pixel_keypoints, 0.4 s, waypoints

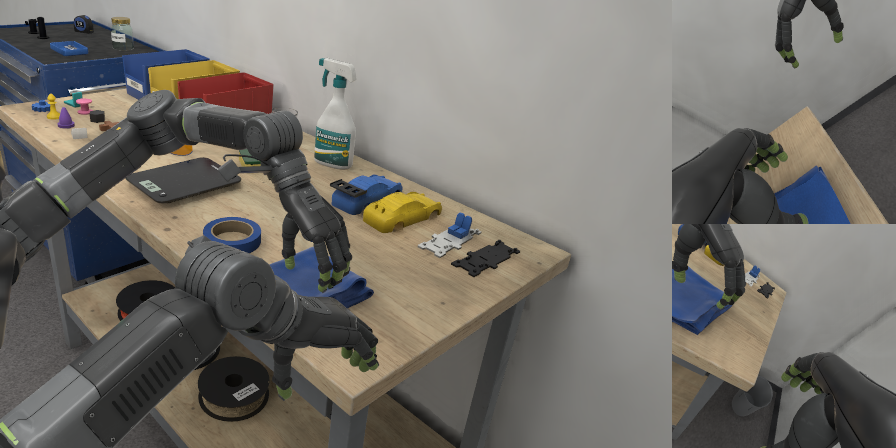R -21 176 705, 3 84 55, 80 -35 48, 80, tips 15 -1 124, 21 94 126, 4 94 125, -13 95 121, -28 96 107. L -46 77 930, -7 88 47, -72 -37 59, 65, tips 15 -7 125, 21 -87 125, 4 -87 126, -13 -88 122, -28 -90 109. Camera 595, 8 -88 -47

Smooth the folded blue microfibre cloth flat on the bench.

R471577547441717540504669539t500500500i500500500m500500500r500500500l500500500 L467442529441523532489561522t500512500i500488500m500488500r500488500l500490496
